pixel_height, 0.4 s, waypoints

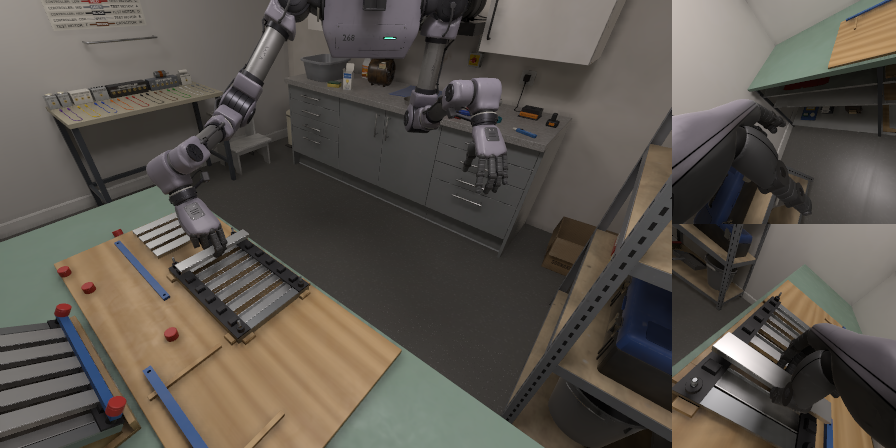R -309 562 647, 0 100 0, 75 0 -67, 26, tips 15 26 124, 22 67 125, 5 67 126, -12 42 57, -28 40 52. L 385 421 788, 0 100 0, -6 0 100, 96, tips 15 12 123, 26 -105 124, 5 -106 125, -16 -106 122, -40 -102 103. Base. Camera 634, 1 60 80, 100 -2 0

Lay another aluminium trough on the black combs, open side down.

R214250060500499501485t501507499i500497500m500497499r500499501l500499501 L473177214 B500500500
